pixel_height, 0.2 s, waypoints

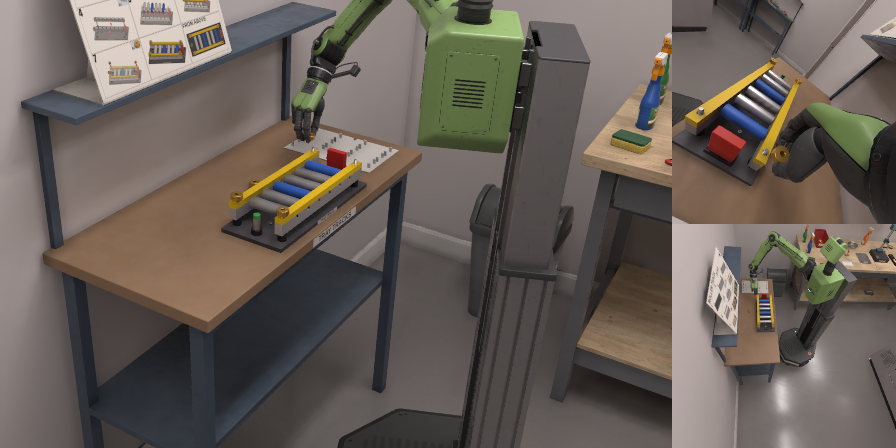R -26 856 1989, -1 100 -1, -50 -2 -87, 21, tips 15 27 124, 23 64 126, 7 63 126, -10 43 56. Base. Camera 964, 2 49 87, 100 -5 0

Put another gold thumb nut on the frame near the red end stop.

R310136105496504500485t501509498i499494498m499497498r500500500 B500500500
